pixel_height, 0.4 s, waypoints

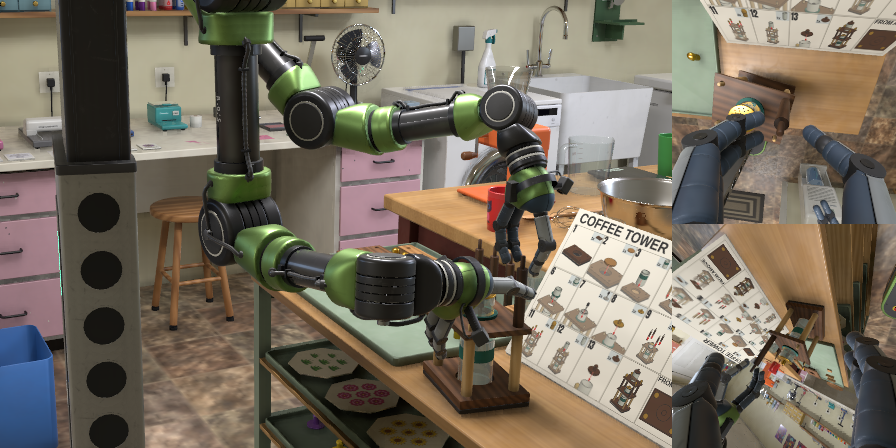R 214 500 1282, 39 62 68, -84 55 -3, 126, tips 0 -75 146, 12 74 147, -12 74 147. L 305 472 1472, -1 100 6, 45 6 -89, 41, tips 0 29 145, 12 -29 146, -12 -29 146. Base. Camera 725, 1 27 96, 100 -2 0

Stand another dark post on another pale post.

R480318226500500500500 L513223301500500500501t500500500i500500500m500500500
